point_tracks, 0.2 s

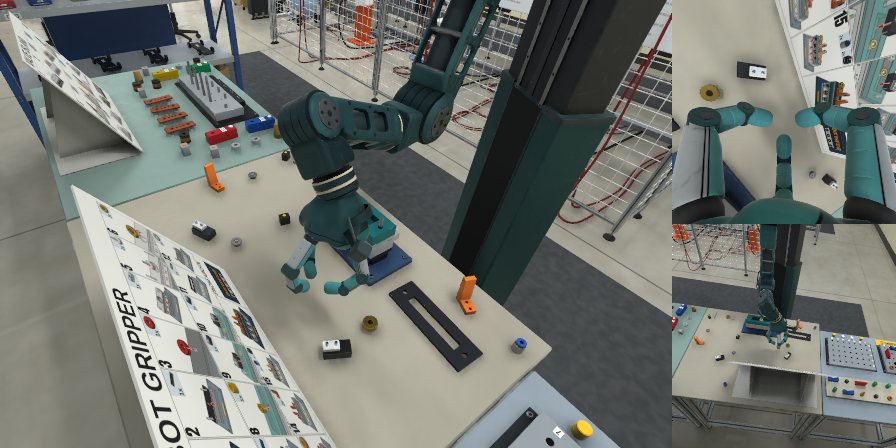R -35 95 561, -29 87 39, -94 -34 6, 29, tips 0 -23 137, 20 12 136, -19 11 136. Base. Camera 551, 4 -73 -68
0: (335.4, 216.0, 0.515)
1: (327.3, 291.6, 0.560)
2: (297.0, 280.3, 0.562)
3: (0.000, -0.023, 0.137)
4: (0.020, 0.012, 0.136)
5: (-0.019, 0.011, 0.136)
base: (0.000, 0.000, 0.000)

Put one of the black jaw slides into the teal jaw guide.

0: (331.9, 233.3, 0.505)
1: (319.8, 308.4, 0.550)
2: (288.1, 301.3, 0.537)
5: (-0.019, 0.012, 0.137)
